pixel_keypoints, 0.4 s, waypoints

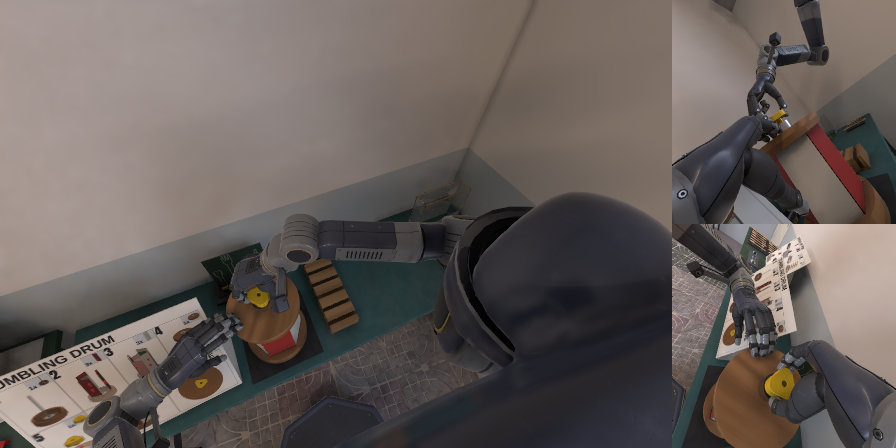R -174 163 644, 0 61 79, -100 -1 1, 39, tips 16 21 124, 24 74 125, 6 75 125, -10 42 56, -22 41 51. L -248 276 662, 57 -8 81, -43 82 39, 96, tips 15 12 123, 21 -105 124, 4 -107 125, -12 -107 122, -28 -104 102. Base. Camera 887, 0 -61 -79

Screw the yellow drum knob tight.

R409567501429615487418595516t501510498i499493499m500494498r500500501l501500500 L342713507387698503402653512t500500500i500514503m500509501r500500500 B500500500
